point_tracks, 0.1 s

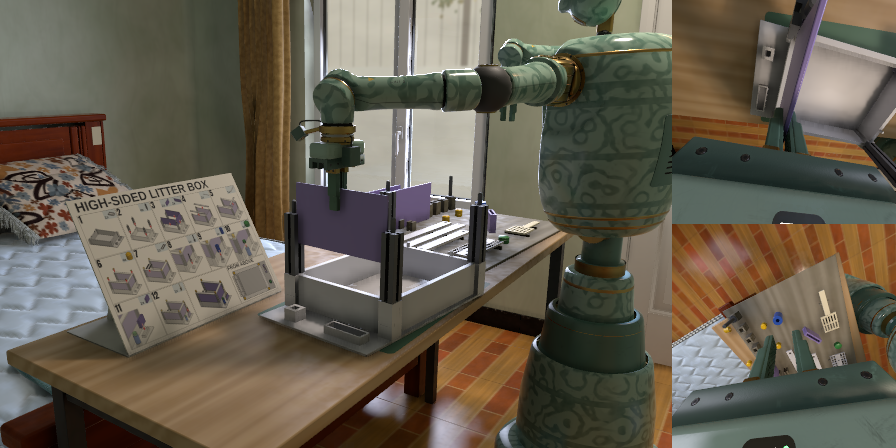R 575 -357 2056, 0 97 23, 64 18 -75, 24. L 3 -39 1191, 0 97 23, 65 -17 74, 5. Base. Camera 1265, 0 -97 -23
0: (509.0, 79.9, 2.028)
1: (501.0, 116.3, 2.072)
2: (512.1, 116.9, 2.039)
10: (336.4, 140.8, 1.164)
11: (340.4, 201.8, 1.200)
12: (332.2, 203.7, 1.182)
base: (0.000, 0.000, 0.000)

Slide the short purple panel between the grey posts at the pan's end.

10: (336.7, 143.2, 1.165)
11: (340.0, 204.2, 1.200)
12: (333.2, 205.8, 1.185)
